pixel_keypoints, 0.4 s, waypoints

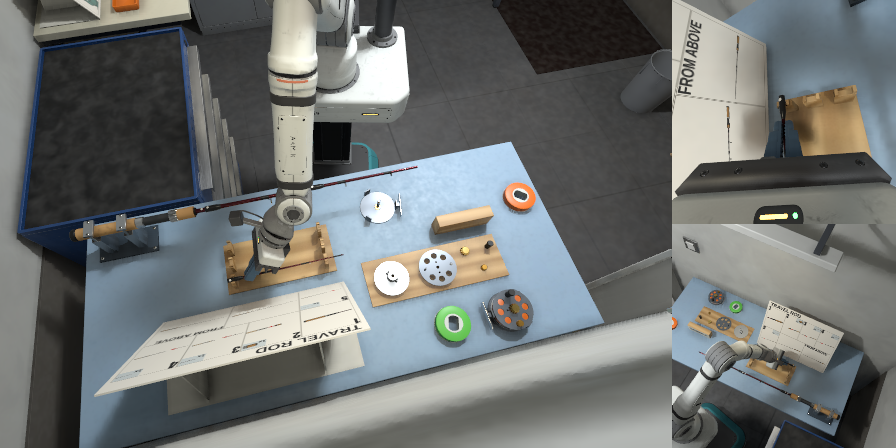R -193 112 837, -50 69 53, -22 -69 69, 3. Base. Camera 866, 1 -41 -91

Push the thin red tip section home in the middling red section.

R435514482413573486413564480 B500500500
